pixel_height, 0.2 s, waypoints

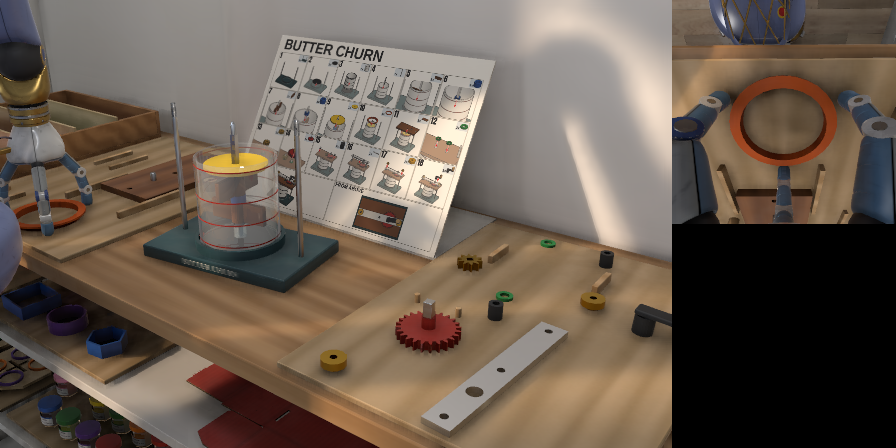R -480 452 1129, 0 100 0, -35 0 94, 131, tips 0 -74 147, 64 37 147, -64 37 147. Base. Camera 475, -1 39 92, 100 1 0

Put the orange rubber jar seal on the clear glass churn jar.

R046209022500500500491t500505500i496498500m503498500 B500500500
